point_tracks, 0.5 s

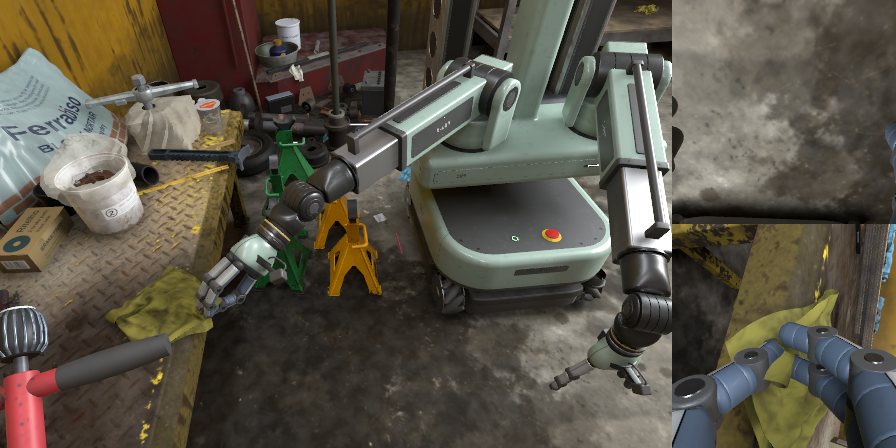R -216 143 691, -64 76 -13, -36 -45 -82, 0, tips 0 -7 146, 12 5 147, -12 6 148. L 533 328 834, 4 73 68, -100 8 -3, 126, tips 0 75 145, 12 -74 147, -12 -74 147. Camera 1024, -4 -73 -68
0: (256.0, 252.7, 0.706)
1: (213.2, 307.6, 0.699)
2: (206.0, 304.3, 0.682)
3: (0.000, -0.007, 0.146)
4: (0.012, 0.005, 0.147)
5: (-0.012, 0.006, 0.148)
10: (615.6, 350.5, 0.753)
11: (556.2, 383.5, 0.832)
12: (624.8, 376.9, 0.836)
13: (0.000, 0.075, 0.145)
14: (0.012, -0.074, 0.147)
15: (-0.012, -0.074, 0.147)

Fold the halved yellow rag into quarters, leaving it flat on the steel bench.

0: (256.3, 252.6, 0.708)
1: (213.6, 307.3, 0.701)
2: (206.4, 304.1, 0.684)
3: (0.000, 0.005, 0.142)
4: (0.012, -0.005, 0.144)
5: (-0.012, -0.005, 0.144)
